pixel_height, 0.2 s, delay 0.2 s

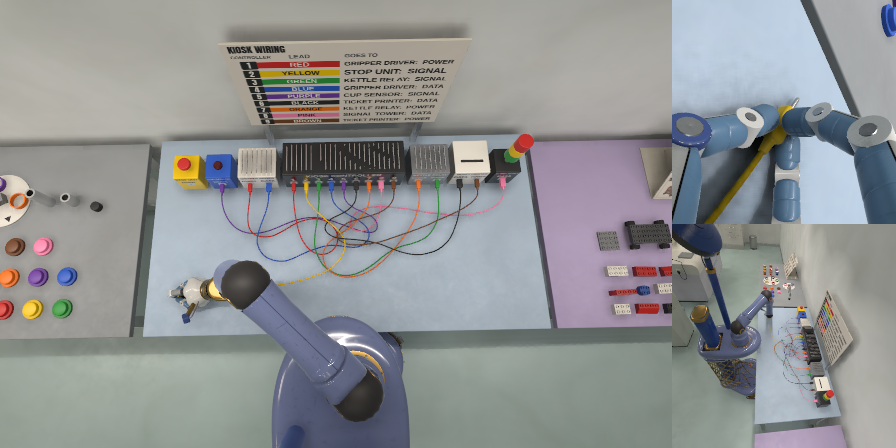R -491 1248 108, -81 59 -4, -34 -40 85, 7, tips 0 -12 144, 7 4 142, -11 9 145. Base. Camera 1264, 0 97 26, 100 0 0

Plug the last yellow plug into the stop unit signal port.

R174293034500500500493t500505498i497499499m507492496 B500500500
